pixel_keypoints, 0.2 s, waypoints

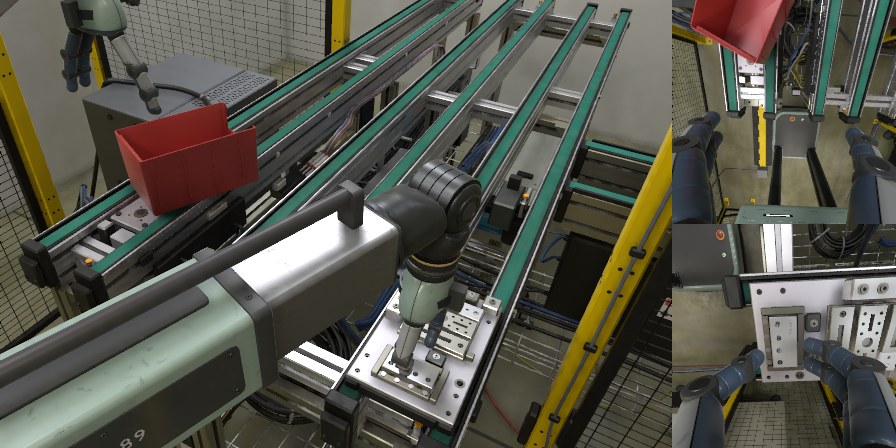R 103 164 702, -3 79 61, 48 -53 70, 40, tips 0 -29 146, 12 28 147, -12 28 147. L -319 -190 771, -3 79 62, 87 32 -36, 126, tips 0 75 145, 12 -74 147, -12 -74 147. Camera 1557, 3 -79 -62

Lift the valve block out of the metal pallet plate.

R588592507567716504586665508t500500500i500500500m500500500 L258172500
